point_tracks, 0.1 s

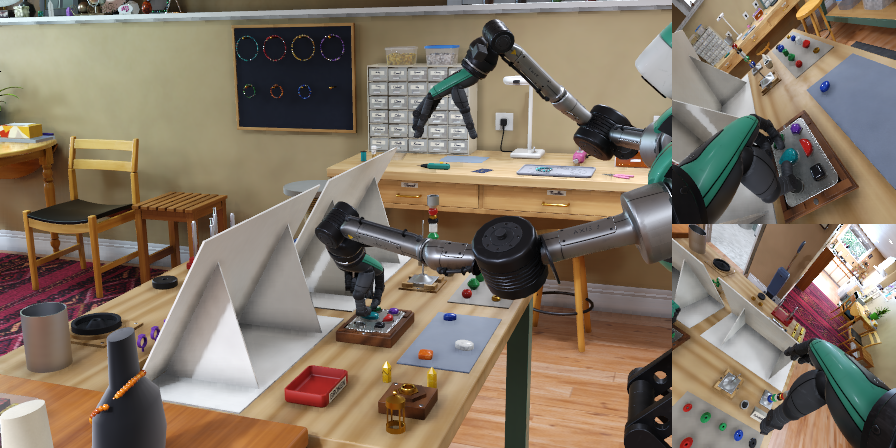R 228 -191 1786, 3 97 24, -94 -6 33, 96, tips 15 -12 123, 21 106 124, 4 106 125, -13 107 122, -28 104 102. L 62 166 1585, 2 97 25, -39 24 -89, 10, tips 18 -29 107, 18 -64 109, 6 -45 62, -10 -43 56, -22 -41 51. Base. Camera 583, -3 -97 -24
0: (444.4, 73.7, 1.756)
1: (471.9, 132.3, 1.766)
2: (417.3, 131.2, 1.805)
3: (0.015, -0.012, 0.123)
4: (0.021, 0.106, 0.124)
5: (0.004, 0.106, 0.125)
6: (-0.013, 0.107, 0.122)
7: (-0.028, 0.104, 0.102)
10: (367.4, 250.4, 1.555)
11: (365.4, 315.2, 1.571)
12: (371.3, 309.8, 1.598)
13: (0.018, -0.029, 0.107)
14: (0.018, -0.064, 0.109)
15: (0.006, -0.045, 0.062)
16: (-0.010, -0.043, 0.056)
17: (-0.022, -0.041, 0.051)
base: (0.000, 0.000, 0.000)

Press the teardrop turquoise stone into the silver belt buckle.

0: (444.4, 73.6, 1.756)
1: (471.9, 132.3, 1.766)
2: (417.3, 131.2, 1.805)
10: (367.6, 249.6, 1.554)
11: (365.1, 315.0, 1.568)
12: (372.1, 308.6, 1.600)
13: (0.018, -0.026, 0.107)
14: (0.017, -0.069, 0.108)
15: (0.006, -0.043, 0.068)
16: (-0.010, -0.041, 0.059)
17: (-0.022, -0.040, 0.054)
